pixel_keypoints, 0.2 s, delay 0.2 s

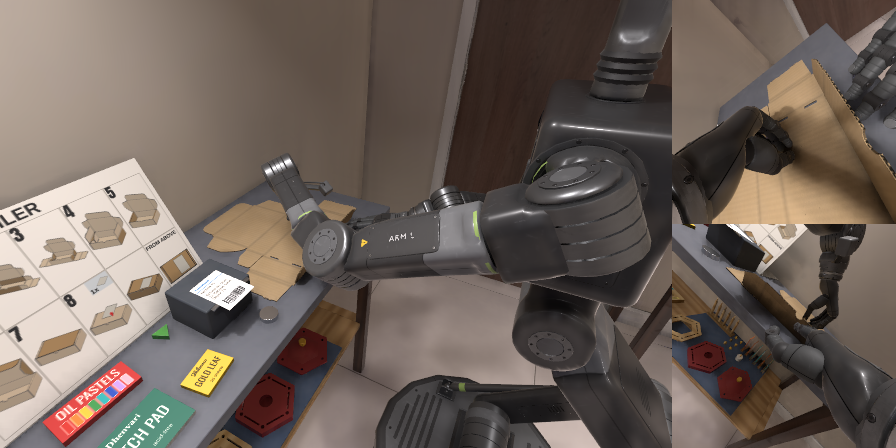R 100 75 930, -32 76 56, -93 -36 -4, 53, tips 67 79 83, 26 141 100, 4 153 102, -18 145 97, -40 121 87. L -94 8 984, -8 86 51, -28 47 -84, 5, tips 15 -36 124, 21 -55 125, 4 -57 125, -12 -58 122, -28 -60 110. Base. Camera 1364, 1 -84 -55

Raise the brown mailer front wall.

R546479504544542503515526504t501500500i500500499m500501499r500500500l500501499 L466446502462510497467501504t500500500i500493502m500500499r500499500l500499500 B500500500
